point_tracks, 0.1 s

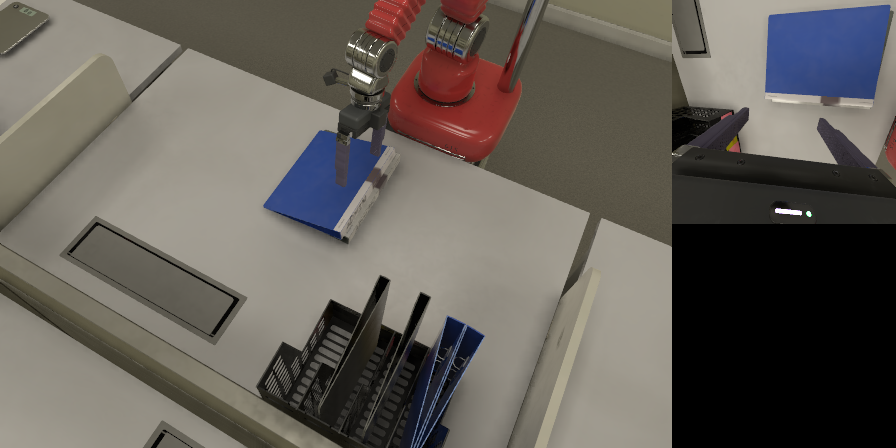R 52 -135 1194, -6 70 72, 59 -56 59, 128. Camera 1171, 0 -52 -86
0: (362.9, 119.6, 1.109)
1: (339.0, 180.2, 1.151)
2: (375.6, 148.4, 1.238)

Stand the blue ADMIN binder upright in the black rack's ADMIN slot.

0: (353.2, 108.8, 1.174)
1: (327.2, 160.1, 1.245)
2: (379.9, 137.9, 1.288)
